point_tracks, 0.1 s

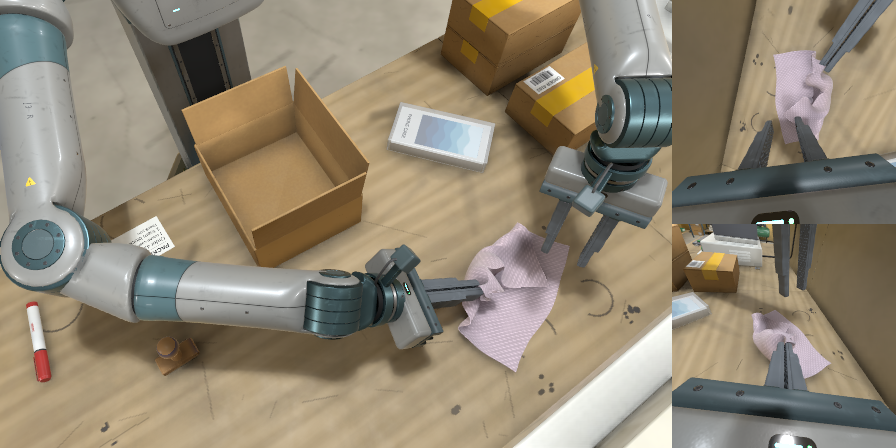R 203 100 779, 81 1 59, 32 83 -46, 2. L 336 37 751, 5 60 80, -86 -37 34, 41. Camera 809, -1 -48 -88
0: (412.3, 294.8, 0.708)
1: (466.2, 282.9, 0.784)
2: (472.7, 295.9, 0.774)
10: (594.2, 195.9, 0.655)
11: (544.7, 240.4, 0.761)
12: (586.9, 256.7, 0.741)

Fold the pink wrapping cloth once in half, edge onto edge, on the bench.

0: (412.4, 294.9, 0.708)
1: (466.6, 283.6, 0.783)
2: (472.5, 295.4, 0.774)
10: (592.7, 202.7, 0.666)
11: (542.0, 239.7, 0.777)
12: (583.0, 263.9, 0.751)
